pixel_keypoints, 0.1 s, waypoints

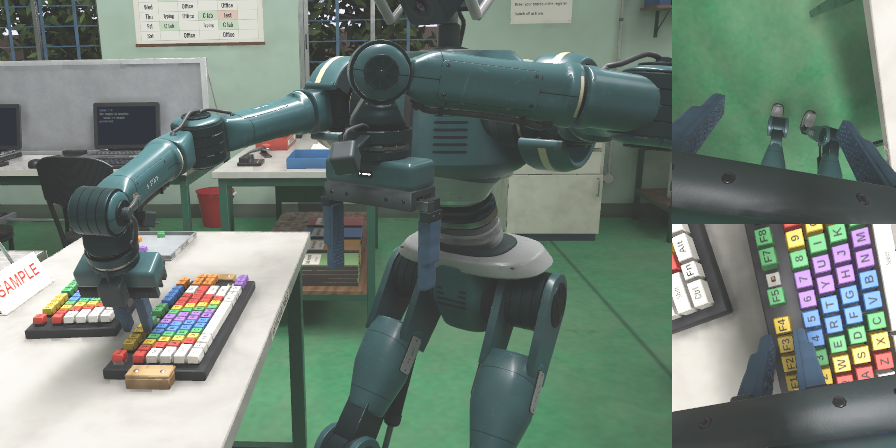R -294 145 984, 5 78 63, 100 0 -7, 19. L 47 47 726, 2 97 25, -78 -14 61, 110. Base. Camera 1224, -2 -97 -25

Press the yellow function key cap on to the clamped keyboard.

R280538497288630497314629497 L541400500 B500500500
